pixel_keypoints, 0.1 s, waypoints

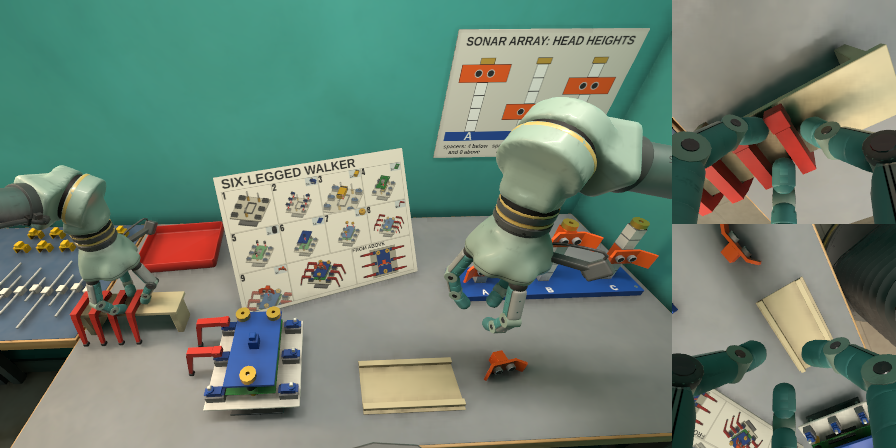R 206 115 463, 0 79 62, -84 33 -43, 31, tips 0 -23 147, 20 11 147, -20 12 147. L -398 145 646, 0 79 62, 100 -3 4, 28, tips 0 22 147, 19 -11 147, -19 -11 146. Base. Head -13 38. Camera 602, 0 -79 -62

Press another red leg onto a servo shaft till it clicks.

R673525500655610498634632502t500500500i500500500m500500500 L271542498307608499285610499t500500500i500500500m500500501 B499500500 E495500
